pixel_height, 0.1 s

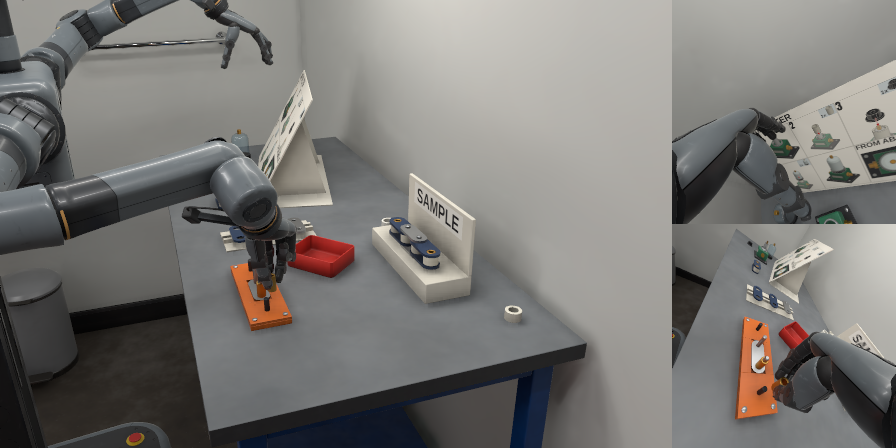R -121 480 884, 1 100 3, 23 -3 97, 7, tips 17 34 123, 25 58 125, 6 57 124, -14 42 56. L -237 238 1609, 1 100 0, -91 1 -41, 96, tips 17 13 122, 29 -106 123, 6 -107 125, -18 -107 121. Base. Camera 560, -1 40 92, 100 2 0

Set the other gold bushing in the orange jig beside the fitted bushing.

R264278073501496501493t501513496i499493498m500493497r500500500 L246061321 B500500500
